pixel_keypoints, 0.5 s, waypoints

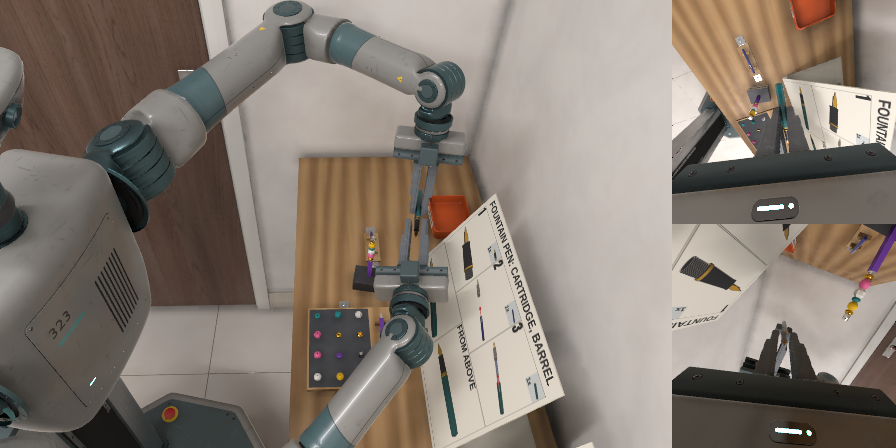R 160 6 1016, 17 -73 67, -97 1 25, 19. L 169 -36 1047, -4 79 61, 99 13 -11, 11. Base. Camera 978, 1 -68 -74

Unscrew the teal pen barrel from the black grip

R576574499583513516575494483 L590396500586474501576472499 B500500500
